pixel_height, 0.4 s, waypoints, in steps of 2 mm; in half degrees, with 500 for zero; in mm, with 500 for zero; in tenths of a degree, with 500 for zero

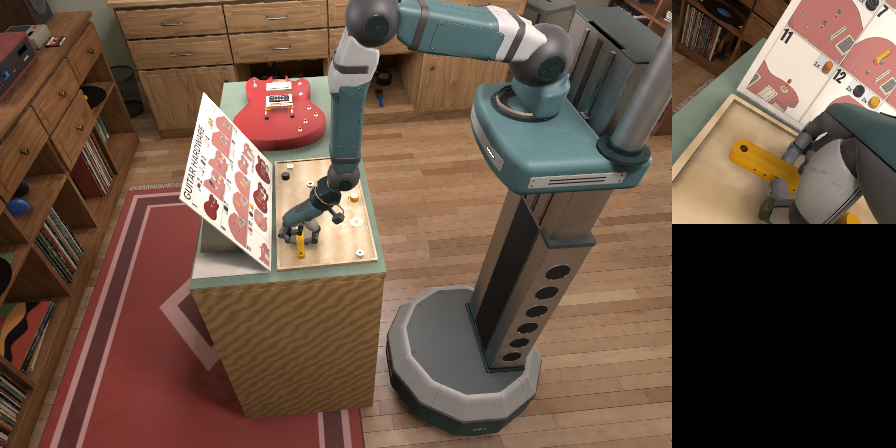R -114 865 764, -1 99 -11, -100 0 6, 8, tips 17 29 106, 18 60 108, 6 43 68. Base. Camera 1728, -2 72 69, 100 2 0

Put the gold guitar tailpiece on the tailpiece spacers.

R299243432479527503498t500501499i500498499m500500501 B500500500
